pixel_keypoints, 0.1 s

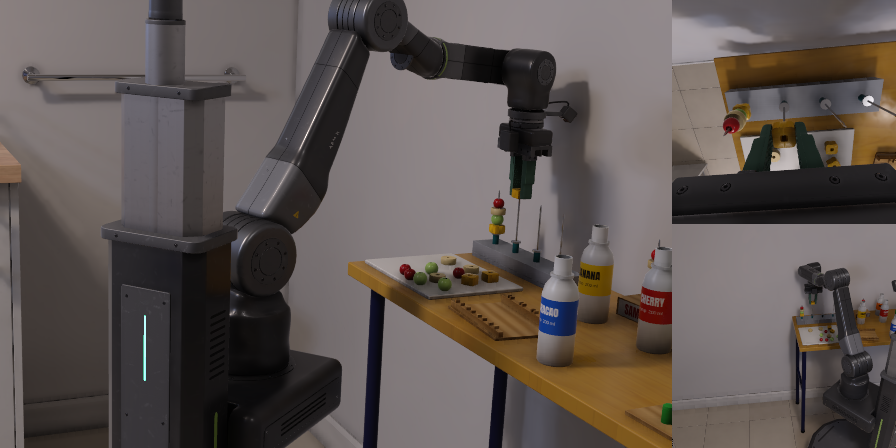R 345 -62 2069, -4 97 22, 41 22 -88, 24. Base. Camera 1352, 4 -97 -22

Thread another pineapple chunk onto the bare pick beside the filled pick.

R687360501676452499688459502 B500500500
